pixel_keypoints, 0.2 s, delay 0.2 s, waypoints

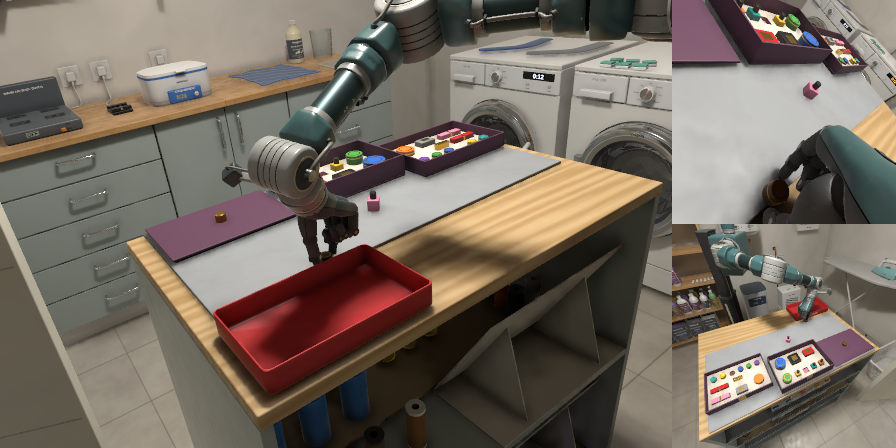R -17 50 839, 10 88 45, 42 -45 78, 20, tips 15 22 124, 15 71 125, 7 43 74, -10 41 66, -21 39 59. Base. Camera 449, -10 -89 -45

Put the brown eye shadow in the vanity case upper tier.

R479444498484551504492537494t501506500i501493500m500500500r500500500l499500500 B500500500
